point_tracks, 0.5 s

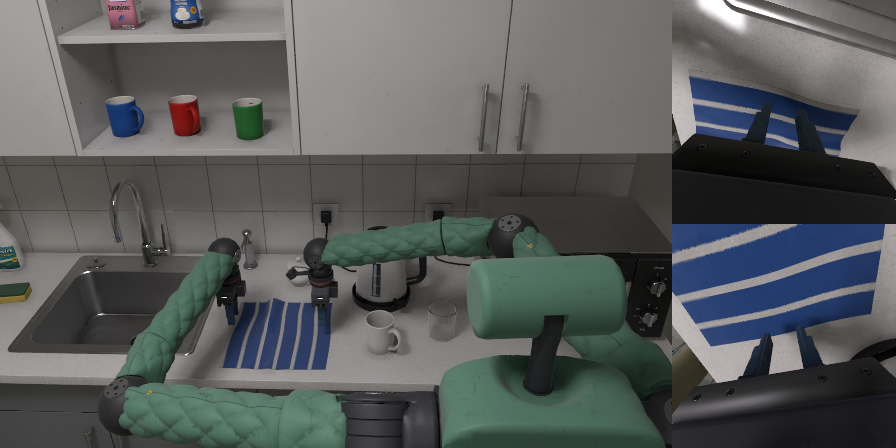R -37 262 1704, 3 87 49, 5 -49 87, 34. L -294 262 1723, 3 87 49, 5 -49 87, 34. Camera 2027, -3 -87 -49
0: (320.1, 280.8, 1.646)
1: (321.1, 322.0, 1.681)
2: (322.5, 310.1, 1.728)
10: (227.2, 280.0, 1.665)
11: (234.0, 308.9, 1.747)
12: (230.1, 320.8, 1.700)

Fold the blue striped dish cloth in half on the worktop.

0: (320.9, 293.2, 1.671)
1: (322.0, 333.5, 1.705)
2: (323.2, 321.5, 1.753)
10: (229.1, 292.5, 1.687)
11: (235.7, 320.5, 1.769)
12: (232.1, 332.5, 1.722)
